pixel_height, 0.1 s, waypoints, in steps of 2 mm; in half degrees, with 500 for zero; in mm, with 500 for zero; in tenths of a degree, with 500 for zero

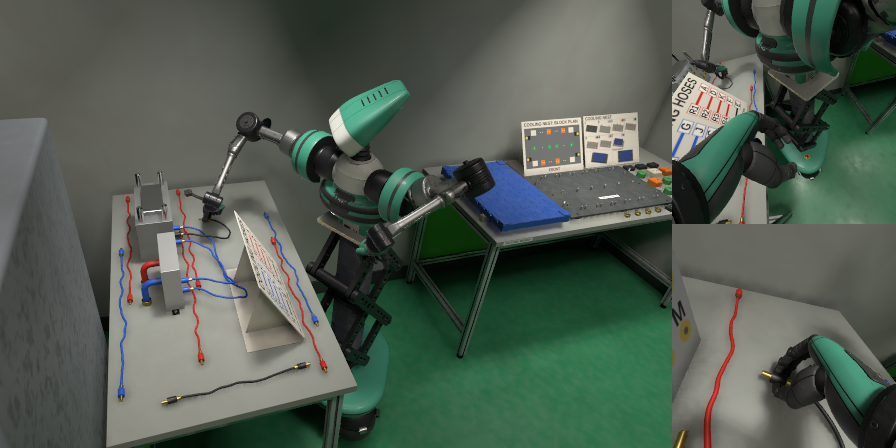R -463 1219 1782, -31 94 11, 10 -8 99, 13, tips 15 30 124, 24 58 126, 7 59 125, -10 41 57, -21 40 52. L 212 950 1207, 38 92 13, 50 -9 -86, 29, tips 15 -25 124, 24 -69 125, 7 -68 125, -10 -40 66, -21 -39 60. Base. Camera 2093, 4 56 83, 100 -8 0

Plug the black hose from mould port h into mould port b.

R203210462500500500487t501513496i499492498m499494498r499502499l500500499 L380262571500500500501t500500500i500500500m500499500r500500500l500499499 B500500500
